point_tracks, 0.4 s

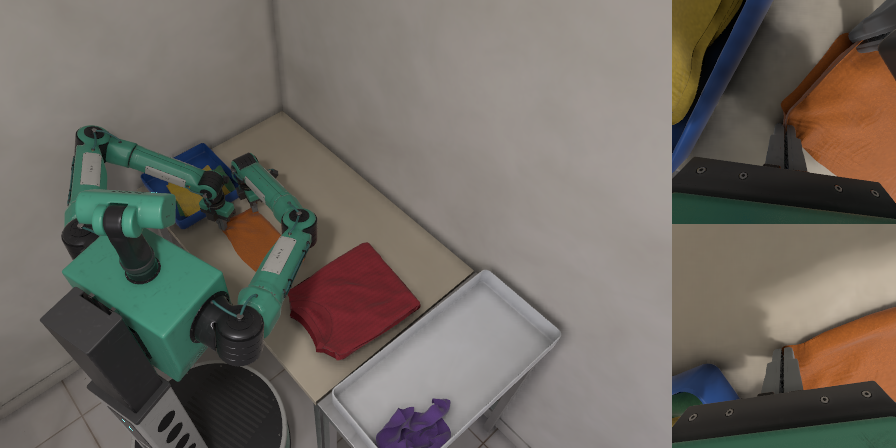R -292 -58 1977, 3 64 77, 47 67 -57, 2. L -394 7 1927, 3 63 77, 90 31 -29, 2. Base. Camera 1543, 0 -61 -79
0: (248.2, 183.5, 1.885)
1: (251.9, 204.8, 1.983)
2: (254.3, 208.8, 1.971)
10: (214.9, 202.1, 1.834)
11: (224.5, 225.9, 1.924)
12: (219.2, 223.9, 1.931)
base: (0.000, 0.000, 0.000)

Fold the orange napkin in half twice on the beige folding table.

0: (247.6, 179.1, 1.866)
1: (250.5, 199.7, 1.967)
2: (253.4, 204.3, 1.954)
10: (214.2, 198.1, 1.817)
11: (222.5, 221.8, 1.908)
12: (217.8, 219.6, 1.914)
